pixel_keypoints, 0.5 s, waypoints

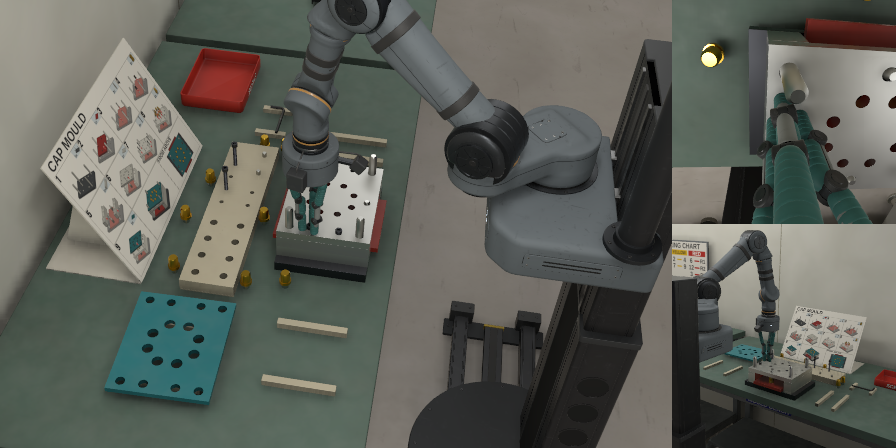R -50 0 1725, -3 71 71, -61 -57 55, 13. Base. Camera 1304, 4 -72 -70

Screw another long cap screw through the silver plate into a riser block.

R475427500470505500476491500 B500501500
